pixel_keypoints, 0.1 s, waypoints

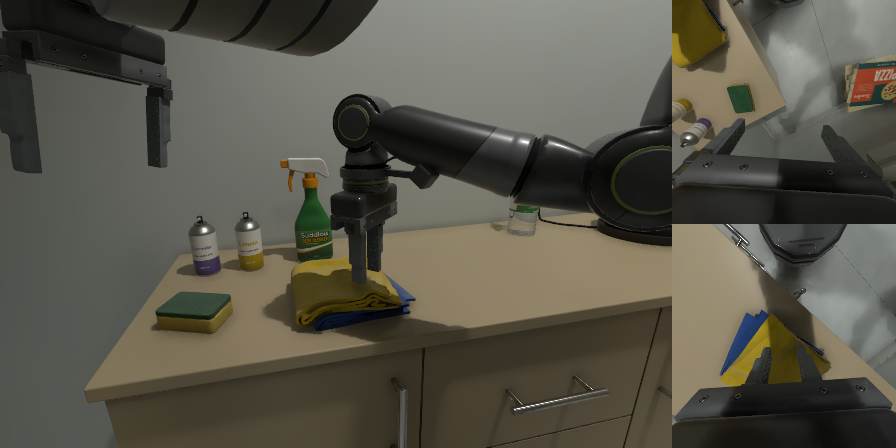R 46 66 492, 4 96 29, -56 26 -78, 35. L -225 -65 318, -11 96 25, -38 19 -91, 110. Camera 286, -4 -96 -29

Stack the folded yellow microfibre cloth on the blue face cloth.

R529446502529555503531575499 L259191501185399500325397500
